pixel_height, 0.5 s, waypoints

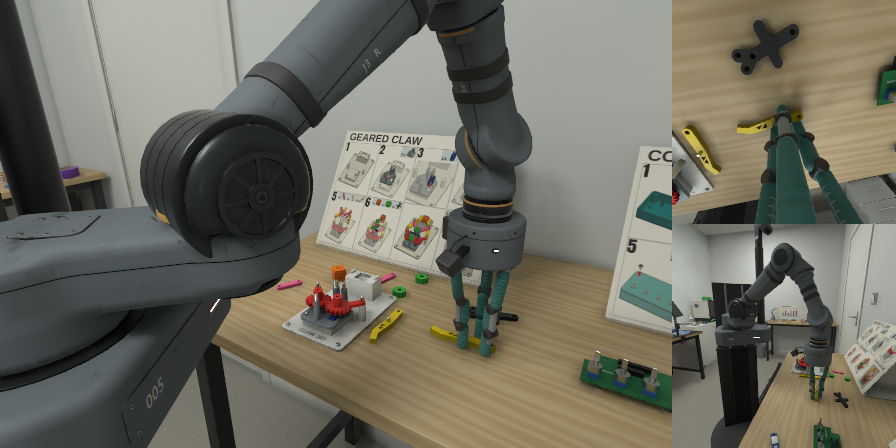R 197 383 529, 0 100 0, 100 0 -7, 23. Base. Camera 399, -1 34 94, 100 4 0

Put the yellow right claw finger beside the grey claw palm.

R476327035500500500487 B500500500
